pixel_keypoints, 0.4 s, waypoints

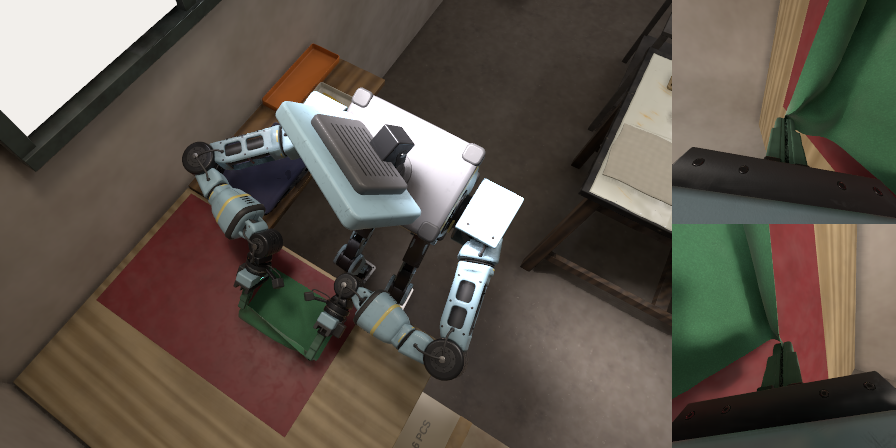R -264 227 1326, -37 84 39, -38 25 -89, 2. L -68 351 1252, -50 86 -4, 18 15 97, 2. Base. Camera 1364, 0 -44 -90

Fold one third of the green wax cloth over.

R422564508410614503408616509 L498631507477688503476688509 B500500500
